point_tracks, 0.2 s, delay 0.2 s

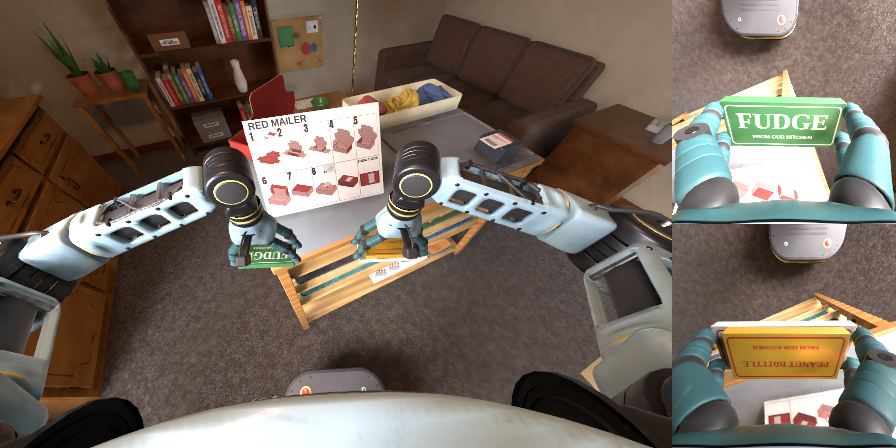R 120 54 513, 0 60 80, -100 4 -3, 112, tips 19 -76 125, 19 75 125, -19 75 126, -19 -76 125. L -157 65 505, 0 61 80, -100 4 -3, 112, tips 18 68 130, 19 -69 129, -19 -70 129, -19 68 130. Base. Head -3 53. Camera 1417, 0 -60 -80
0: (399.9, 212.9, 0.417)
1: (416.0, 245.3, 0.515)
2: (359.0, 247.6, 0.511)
3: (0.019, -0.076, 0.125)
4: (0.019, 0.075, 0.125)
5: (-0.019, 0.075, 0.126)
6: (-0.019, -0.076, 0.125)
10: (249.2, 219.1, 0.409)
11: (235.8, 253.4, 0.503)
12: (294.7, 250.7, 0.507)
13: (0.018, 0.068, 0.130)
14: (0.019, -0.069, 0.129)
15: (-0.019, -0.070, 0.129)
16: (-0.019, 0.068, 0.130)
base: (0.000, 0.000, 0.000)
head: (-0.051, 0.919)

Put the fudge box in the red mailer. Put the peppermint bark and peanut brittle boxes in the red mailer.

0: (400.1, 212.7, 0.417)
1: (416.2, 245.1, 0.515)
2: (359.1, 247.5, 0.511)
3: (0.019, -0.065, 0.129)
4: (0.019, 0.056, 0.132)
5: (-0.019, 0.056, 0.133)
6: (-0.019, -0.053, 0.133)
10: (249.2, 218.9, 0.409)
11: (237.2, 253.3, 0.503)
12: (293.6, 250.6, 0.507)
13: (0.018, 0.053, 0.135)
14: (0.019, -0.048, 0.135)
15: (-0.019, -0.044, 0.136)
16: (-0.019, 0.048, 0.135)
base: (-0.005, 0.072, -0.115)
head: (-0.050, 0.919)
